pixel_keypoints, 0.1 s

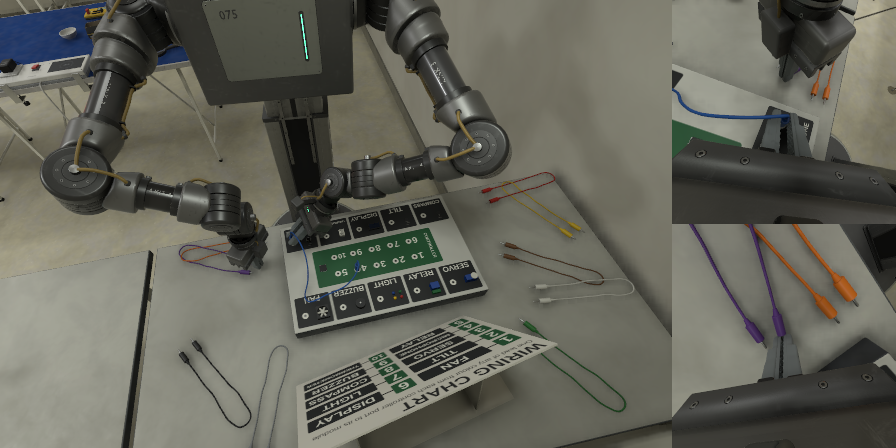R -211 106 937, 6 57 82, 39 -77 50, 2. L -114 37 915, -60 64 49, -35 -76 55, 11. Base. Camera 831, -6 -57 -82

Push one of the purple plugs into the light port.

R409523500420561502422554498 L482479509456519506458527513 B500500500
